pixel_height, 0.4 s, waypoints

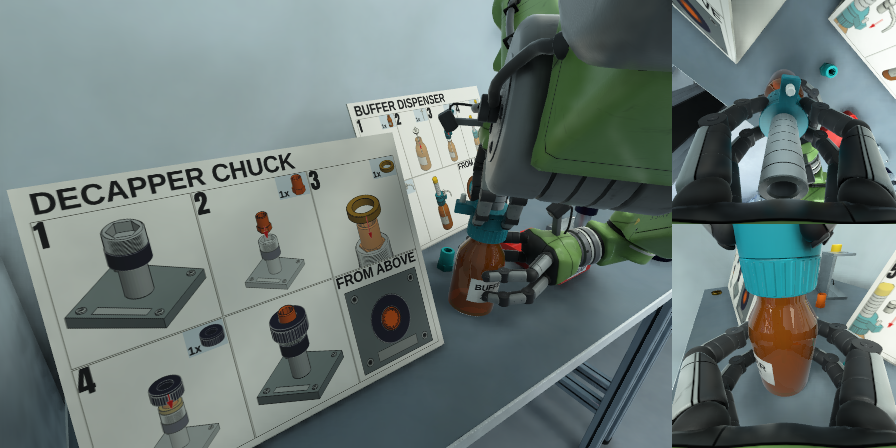R 229 338 504, -97 20 -14, -14 0 99, 61, tips 18 -39 146, 18 38 146, -18 38 146, -18 -39 145. L 227 237 504, 1 100 0, 22 0 98, 32, tips 19 24 146, 18 -24 146, -18 -25 146, -18 25 146. Base. Camera 402, 1 46 89, 100 -3 0

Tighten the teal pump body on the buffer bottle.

R477269063500500500486t500525494i502462488m502462489r502538488 L490211163500527500485t499479491i500534485m500534485r500467486 B500500500
